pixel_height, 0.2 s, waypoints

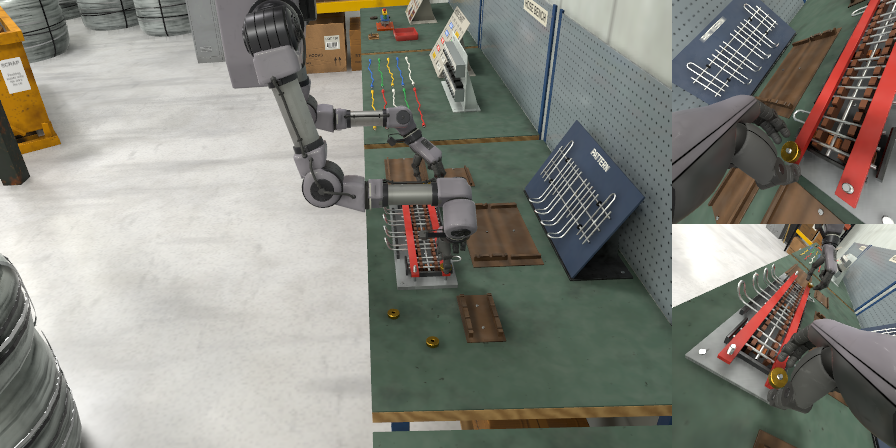R 220 885 1216, 0 100 0, 4 0 100, 42, tips 15 18 124, 23 75 126, 5 75 125, -11 40 66, -27 38 59. L 237 889 1682, 0 100 1, -82 0 57, 41, tips 15 -19 124, 23 -75 125, 5 -74 125, -11 -40 66, -27 -38 59. Base. Camera 955, -4 52 85, 100 7 0

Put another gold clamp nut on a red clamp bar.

R444257089500510500499t500500500i500500500m500500500r500500500l500500500 L426179068500500500499t500500500i500501500m500500501r500500501l500500501 B500500500
